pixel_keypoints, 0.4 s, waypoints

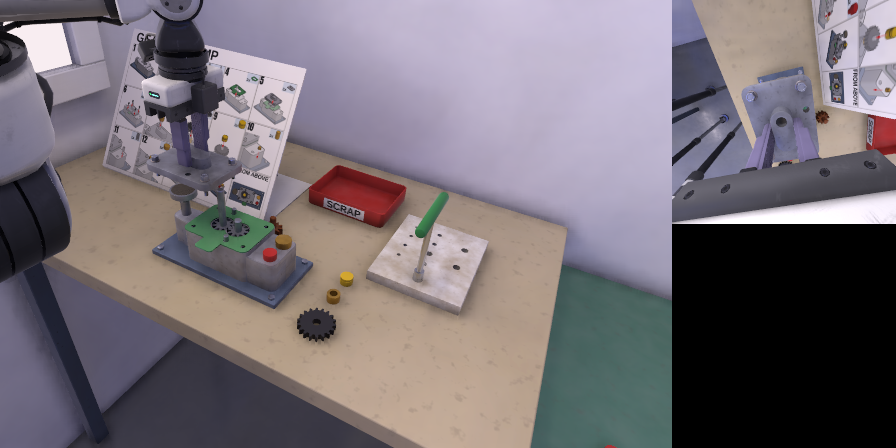R -217 -108 692, -8 81 58, 46 -48 74, 26. Base. Camera 517, 7 -81 -58

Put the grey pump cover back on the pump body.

R379291478381413495390405466
